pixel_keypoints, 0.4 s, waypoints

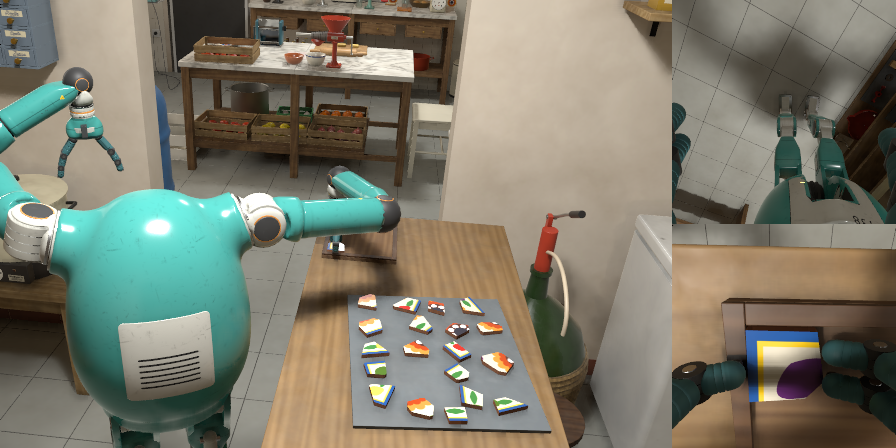R -1 72 1974, -5 88 47, 3 -47 88, 46, tips 0 -32 130, 12 31 131, -12 31 131. L -657 -149 1701, -4 89 46, 95 -11 30, 126, tips 0 75 145, 12 -74 147, -12 -74 147. Base. Camera 993, 4 -89 -46

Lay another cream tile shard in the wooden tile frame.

R502476496t500500500i500500500m500500500 L249352500 B500500500
